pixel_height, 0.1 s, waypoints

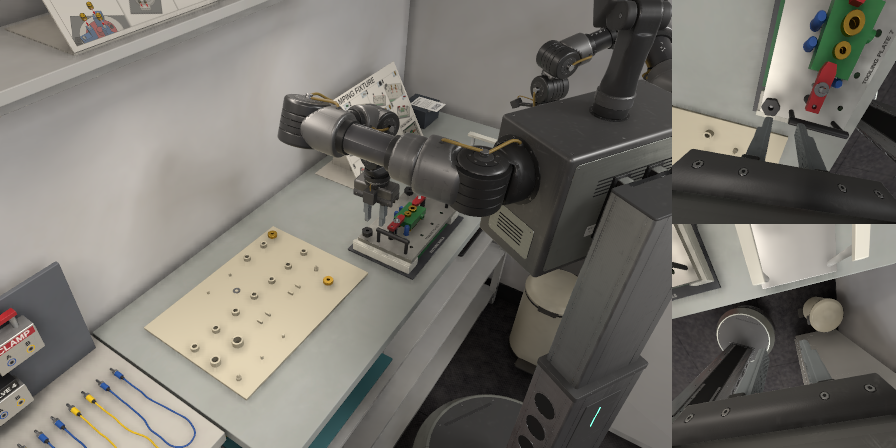R 563 843 1348, 0 100 0, 57 0 82, 44. L 104 920 1151, 0 100 0, 85 0 -52, 32. Base. Camera 1043, 0 63 78, 100 0 0

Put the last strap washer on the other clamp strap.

R531154201500500499500 L347228115500497500496 B500500500
